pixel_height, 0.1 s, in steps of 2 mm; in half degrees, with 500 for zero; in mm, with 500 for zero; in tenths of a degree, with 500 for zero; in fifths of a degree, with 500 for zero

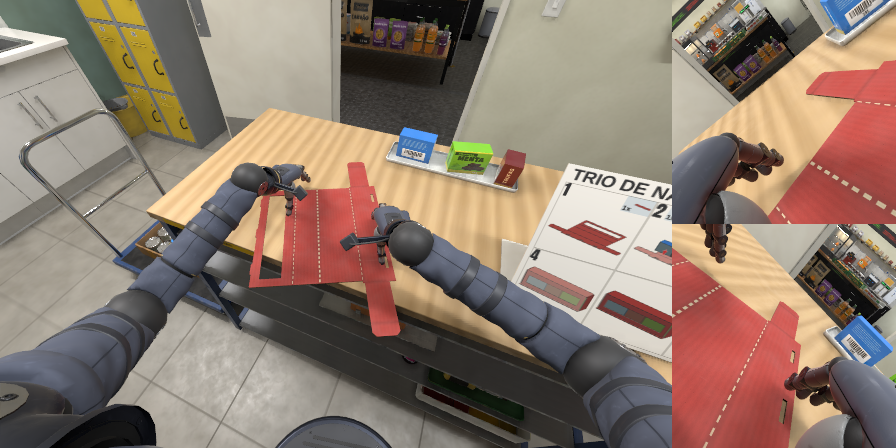R 104 537 425, -1 97 23, -3 -23 97, 96, tips 13 -14 121, 21 106 124, 4 106 125, -13 107 122, -28 104 102. L -107 535 573, 9 97 23, -36 25 -90, 96, tips 14 11 123, 21 -106 124, 4 -106 125, -13 -107 122, -28 -104 102. Base. Head 10 49. Camera 1463, 0 75 66, 100 0 0

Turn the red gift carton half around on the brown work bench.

R375227463501500500500t500498499i500500500m500500500r500500500l500500500 L284203462499500500500t499502499i500500500m500500500 B500500500 E500500
